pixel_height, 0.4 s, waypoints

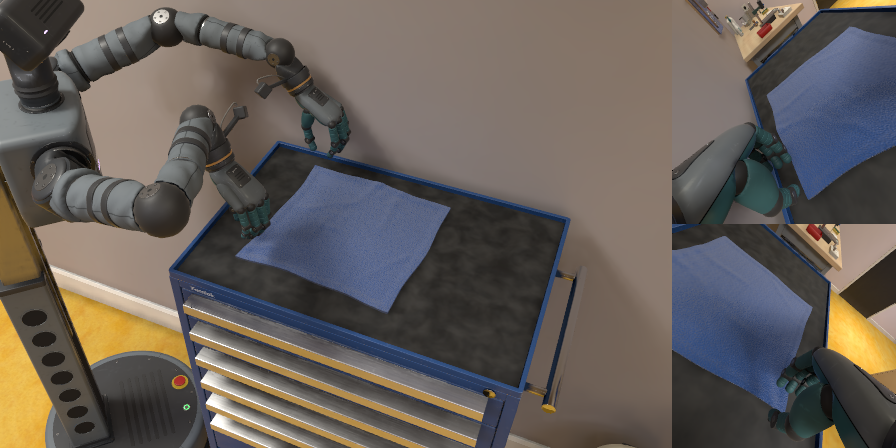R -171 899 981, -12 99 6, 84 13 -52, 29, tips 15 25 125, 21 68 126, 4 69 125, -12 70 122, -28 71 109. L -29 896 1210, 0 100 0, -89 0 45, 29, tips 15 -25 125, 21 -68 126, 4 -69 125, -12 -70 122, -27 -71 109. Camera 964, 0 68 73, 100 0 0

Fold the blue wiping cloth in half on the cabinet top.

R248227068492519488499t500500500i500499500m500500500r500500500l500500500 L322147068500500500499t500500500i500501500m500500500l500500500
